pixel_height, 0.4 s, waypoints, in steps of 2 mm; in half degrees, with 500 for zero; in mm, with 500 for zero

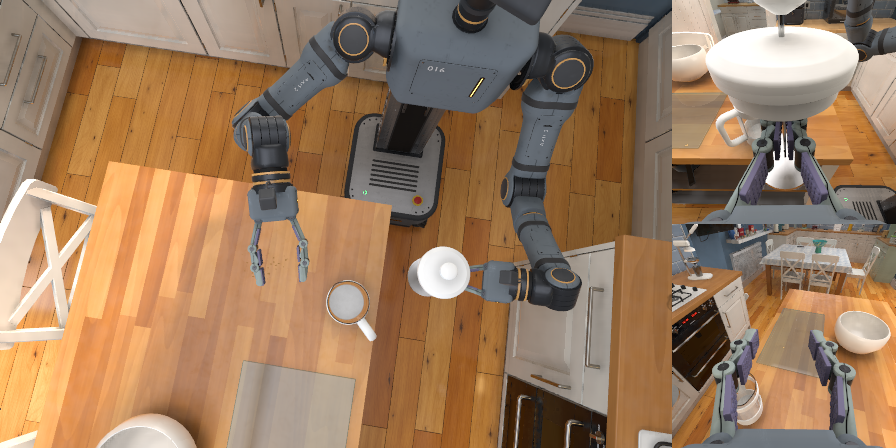R -91 725 45, 9 26 -96, -100 0 -10, 58. L 208 877 51, -96 26 13, 14 0 99, 4. Camera 2062, 0 98 18, 100 0 0

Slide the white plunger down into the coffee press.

R280272668500500500500 L428285606500500500496
